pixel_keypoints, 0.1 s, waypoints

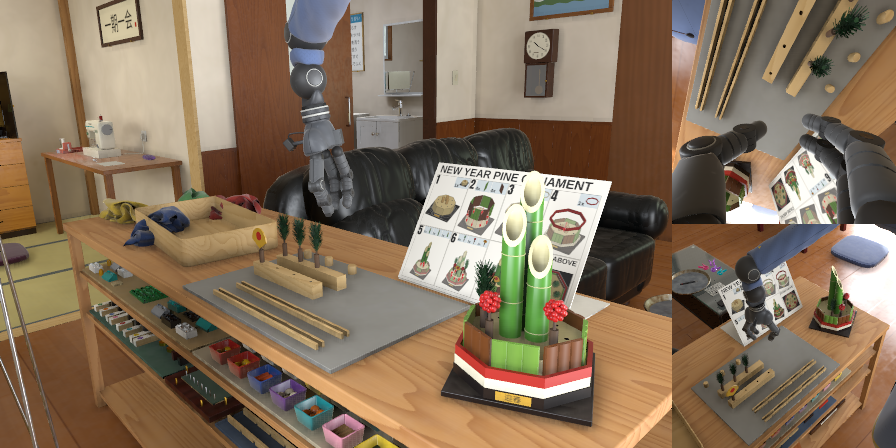R -4 -46 1205, 20 96 18, 39 -25 89, 44, tips 0 -34 176, 15 33 178, -15 32 178. Camera 476, -4 -97 -25

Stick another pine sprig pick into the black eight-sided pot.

R472386541478468544488459538t500500500i500500500m500501500
